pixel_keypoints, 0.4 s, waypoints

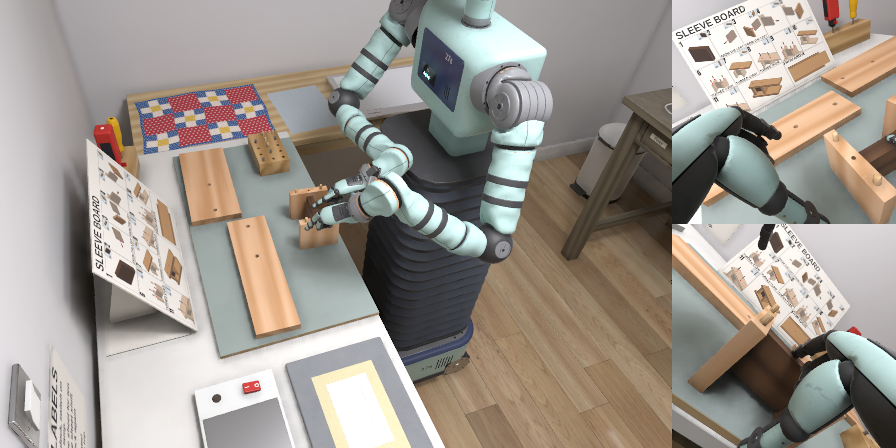R -7 -36 1364, -42 71 56, -87 -14 -47, 64, tips 13 -10 103, 13 97 100, 5 36 62. L -18 1 1214, -15 34 93, 97 -15 21, 60, tips 13 10 103, 13 -89 104, 5 -37 63. Base. Camera 1867, 5 -71 -70

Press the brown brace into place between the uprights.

R512419490506475490481471495t500500500i502477506m500500499 L497472500505497499475504501t500500500i500500500m500500500 B500500500
